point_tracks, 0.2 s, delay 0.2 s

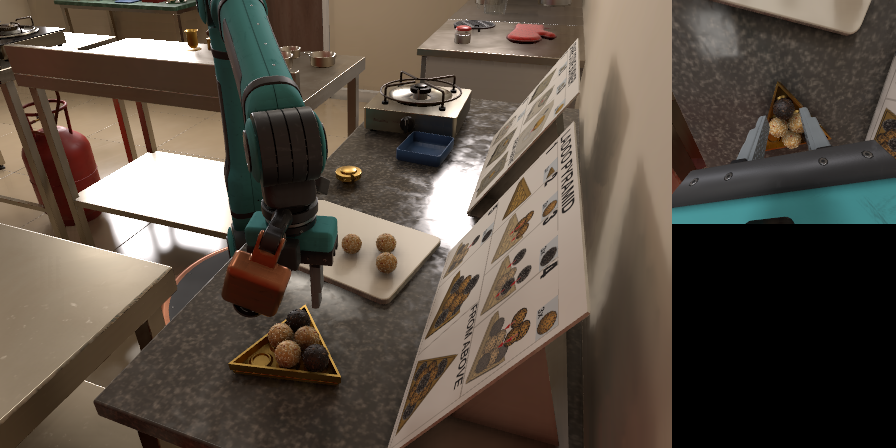R -54 100 707, 2 85 53, 99 7 -15, 44. Camera 528, -2 -85 -53
0: (290.3, 221.4, 0.643)
1: (274.0, 292.7, 0.712)
2: (318.7, 296.9, 0.702)

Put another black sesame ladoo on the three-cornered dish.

0: (290.2, 216.5, 0.646)
1: (274.1, 287.7, 0.715)
2: (318.5, 292.1, 0.705)
